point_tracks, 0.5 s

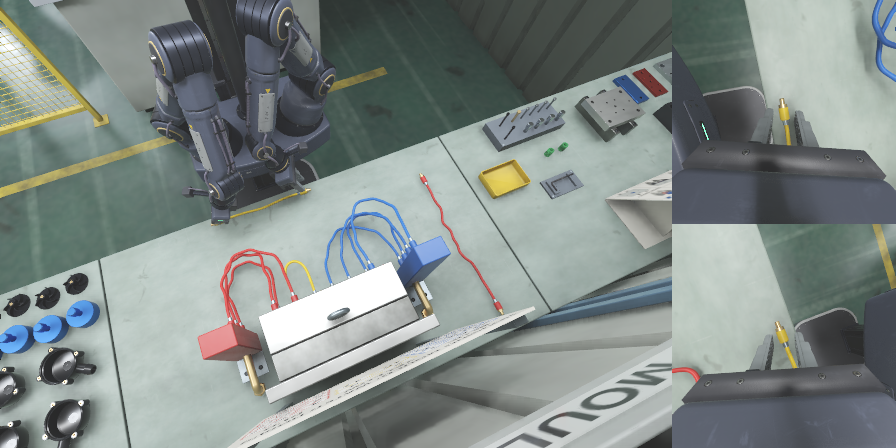R -367 -26 1050, -40 34 85, -12 -94 32, 30. L -115 -130 1096, 39 37 85, 13 89 -44, 30. Base. Camera 1019, 1 -38 -92
0: (220.4, 198.9, 0.948)
1: (216.0, 222.0, 1.042)
2: (215.8, 206.9, 1.058)
10: (279.8, 163.4, 0.994)
11: (300.0, 189.2, 1.084)
12: (298.7, 176.2, 1.107)
base: (0.000, 0.000, 0.000)

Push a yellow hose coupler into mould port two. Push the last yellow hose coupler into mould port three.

0: (224.1, 204.9, 0.984)
1: (219.6, 226.8, 1.078)
2: (219.1, 212.1, 1.093)
10: (281.6, 171.7, 1.027)
11: (300.6, 196.2, 1.118)
12: (299.6, 183.4, 1.140)
